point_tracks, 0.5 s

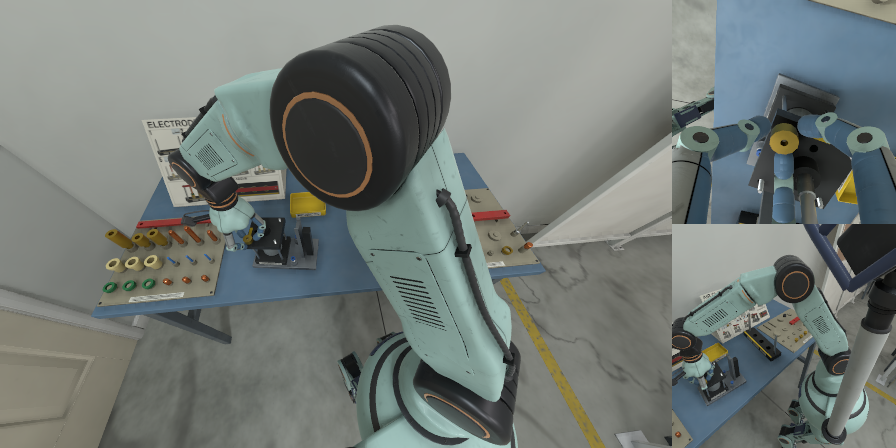R -240 39 601, -1 59 81, 20 -79 58, 28, tips 0 -21 147, 19 11 147, -20 11 146. Base. Head -24 54. Camera 1520, 0 -58 -81
0: (228.9, 209.0, 0.504)
1: (241.8, 245.2, 0.587)
2: (249.5, 230.3, 0.615)
3: (0.000, -0.021, 0.147)
4: (0.019, 0.011, 0.147)
5: (-0.020, 0.011, 0.146)
base: (0.000, 0.000, 0.000)
head: (-0.419, 0.948)

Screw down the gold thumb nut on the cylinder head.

0: (228.9, 209.0, 0.504)
1: (243.7, 241.6, 0.594)
2: (247.8, 233.6, 0.609)
3: (0.000, -0.010, 0.143)
4: (0.007, 0.004, 0.142)
5: (-0.008, 0.004, 0.142)
